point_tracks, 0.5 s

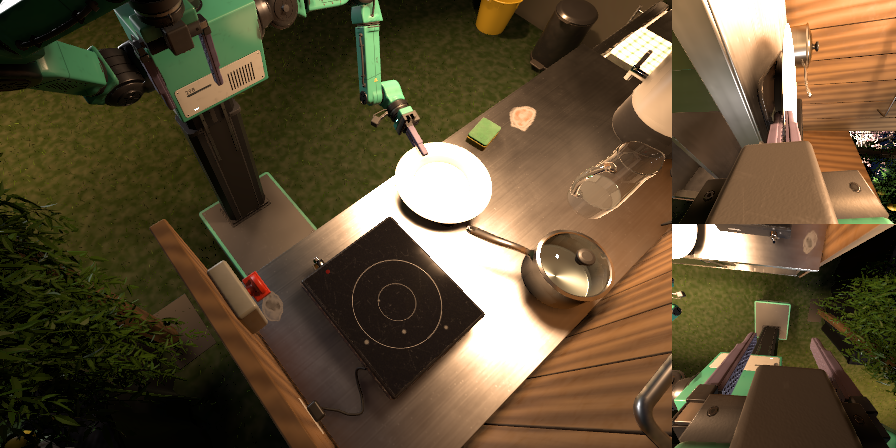R -241 -228 641, -2 45 89, -78 55 -29, 80. L 254 -207 1105, 41 87 -28, 8 -34 -94, 3. Camera 1282, 1 -45 -89
0: (165.5, 22.5, 0.534)
1: (218.4, 75.0, 0.655)
2: (165.6, 101.4, 0.626)
10: (403.1, 119.4, 1.139)
11: (423.2, 149.9, 1.094)
12: (420.9, 154.0, 1.116)

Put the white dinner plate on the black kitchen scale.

0: (165.0, 22.3, 0.534)
1: (218.1, 74.9, 0.655)
2: (165.4, 101.4, 0.626)
10: (403.2, 119.2, 1.138)
11: (423.9, 149.0, 1.089)
12: (420.5, 154.9, 1.121)
